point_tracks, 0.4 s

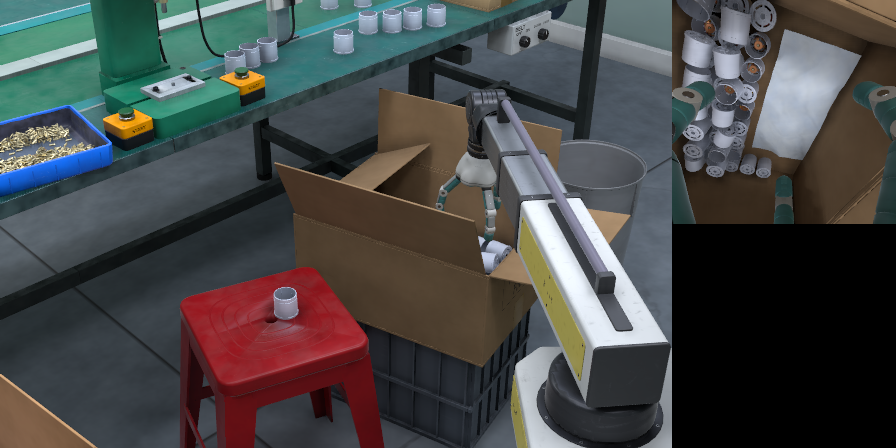R 287 -16 1945, -1 84 54, -71 37 -60, 125, tips 0 -71 146, 61 36 146, -61 35 147. Camera 1513, -2 -86 -51
0: (479.6, 164.3, 1.881)
1: (495.6, 202.7, 1.989)
2: (451.8, 228.8, 1.902)
3: (0.000, -0.071, 0.146)
4: (0.061, 0.036, 0.146)
5: (-0.061, 0.035, 0.147)

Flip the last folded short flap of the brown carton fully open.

0: (437.8, 157.3, 1.908)
1: (453.5, 196.4, 2.017)
2: (400.9, 214.8, 1.940)
3: (0.000, -0.071, 0.147)
